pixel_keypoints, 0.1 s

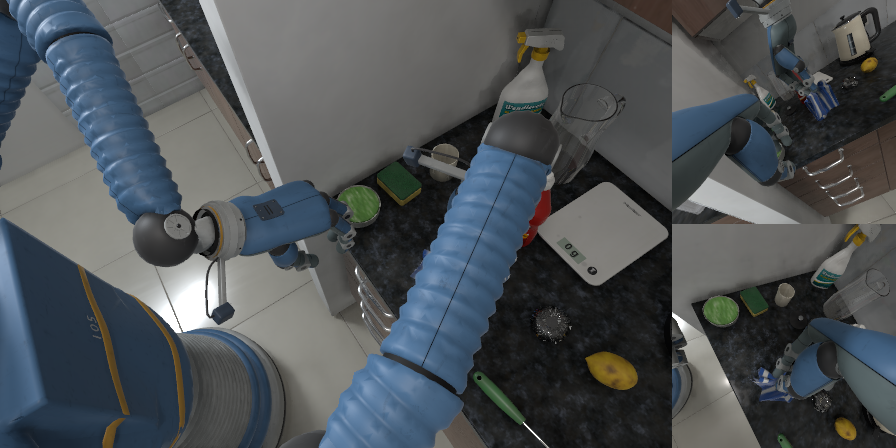R 216 55 761, -13 80 59, 45 -48 75, 0, tips 26 61 199, 42 82 200, 13 83 200, -18 69 90. L -24 48 798, 27 36 89, -80 61 0, 36, tips 27 -44 198, 42 -106 199, 11 -106 200, -18 -65 106. Camera 865, -10 -48 -87

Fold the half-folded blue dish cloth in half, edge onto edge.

R652470489620551496625544494t504538485i496484493m497483491r500500501 L465503500474551500499522500t500500500m500500500r500500500
